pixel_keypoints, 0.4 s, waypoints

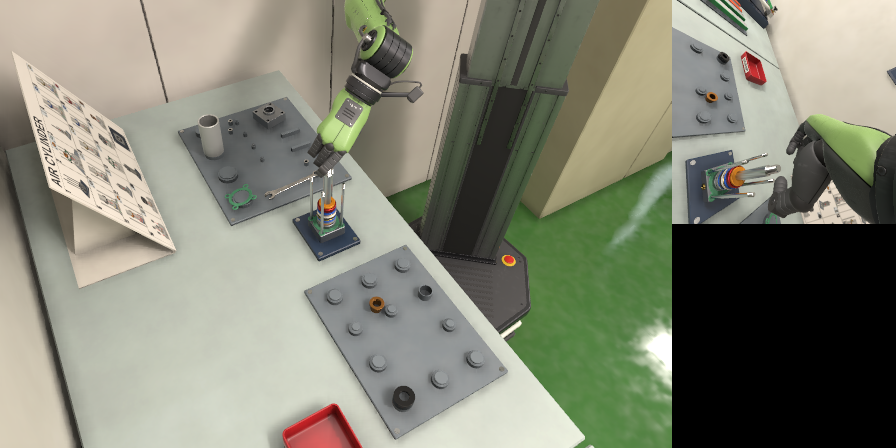R -17 -110 983, -38 49 78, -39 68 -62, 22, tips 17 21 107, 16 73 108, 6 44 75, -10 40 66. Base. Camera 881, 3 -64 -77

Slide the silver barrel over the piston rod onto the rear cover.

R488323527458375515451399509t500500500i500500500m500500500r500500500 B500500500
